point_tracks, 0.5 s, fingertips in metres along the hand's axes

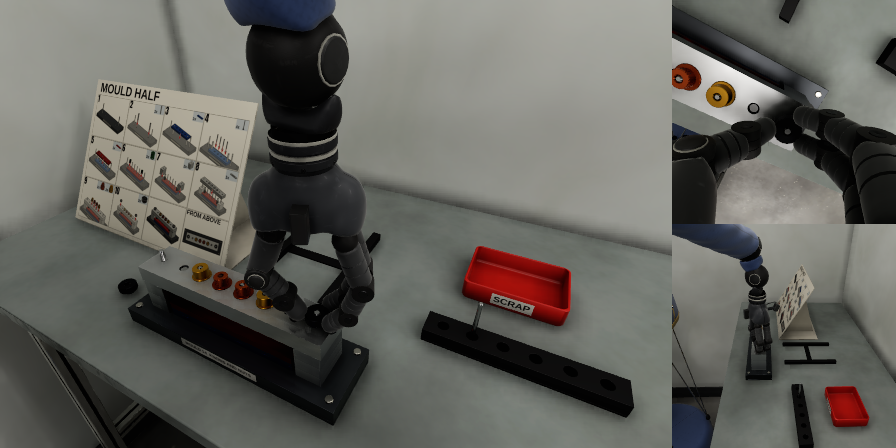R -25 94 431, 1 84 54, 100 3 -7, 16, tips 0 -19 175, 15 18 177, -15 21 177. Base. Camera 435, -1 -84 -54
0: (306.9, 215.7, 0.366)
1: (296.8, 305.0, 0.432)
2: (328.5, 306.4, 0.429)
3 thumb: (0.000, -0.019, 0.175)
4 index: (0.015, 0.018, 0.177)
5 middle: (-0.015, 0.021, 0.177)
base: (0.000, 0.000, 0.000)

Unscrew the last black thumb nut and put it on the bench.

0: (307.5, 213.9, 0.363)
1: (297.0, 310.3, 0.421)
2: (328.4, 299.4, 0.434)
3 thumb: (0.000, -0.021, 0.175)
4 index: (0.015, 0.020, 0.177)
5 middle: (-0.015, 0.023, 0.177)
